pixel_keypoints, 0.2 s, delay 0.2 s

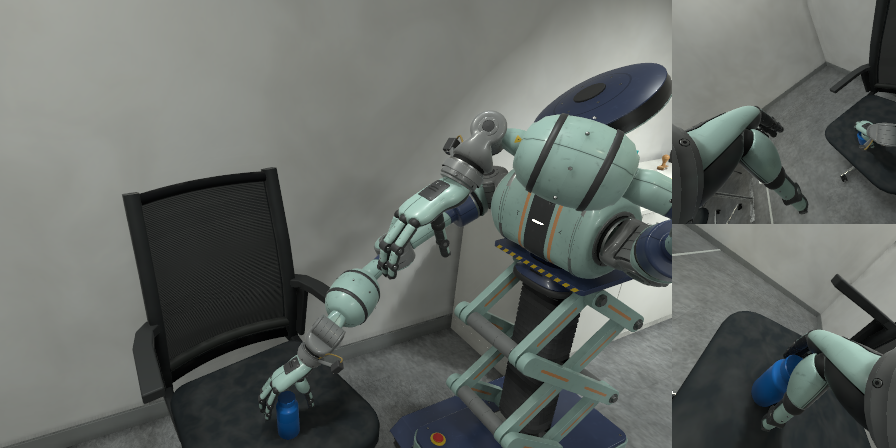R -113 447 1051, 0 91 41, -96 12 -26, 92, tips 15 -7 124, 21 100 125, 4 101 125, -12 101 122. L 129 55 706, 1 91 41, 91 -17 37, 96, tips 15 12 123, 21 -106 124, 4 -106 125, -13 -107 122. Camera 1388, 0 -91 -41

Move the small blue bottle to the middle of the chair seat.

R450716500469767496436779503t503522501i500484502m500484500r499484502 L583445500
